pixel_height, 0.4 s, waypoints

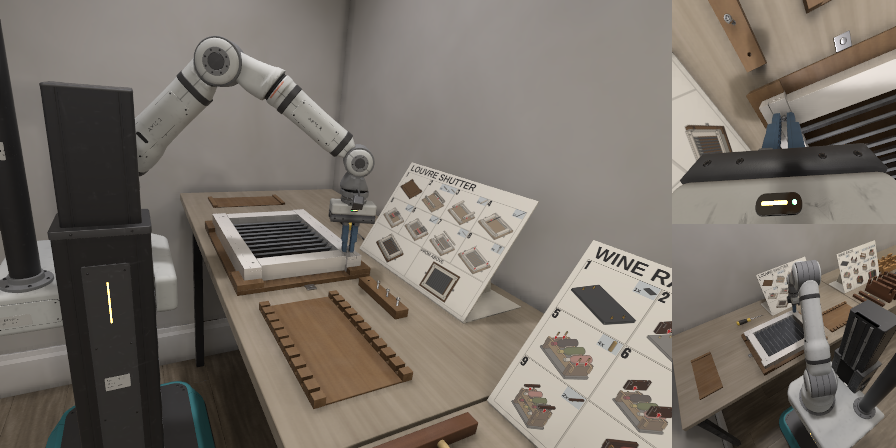R 66 375 935, -1 100 1, -99 -1 -14, 8. Base. Camera 445, 3 32 95, 100 -9 0

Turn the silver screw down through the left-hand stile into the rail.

R347246070499576500498 B500500500
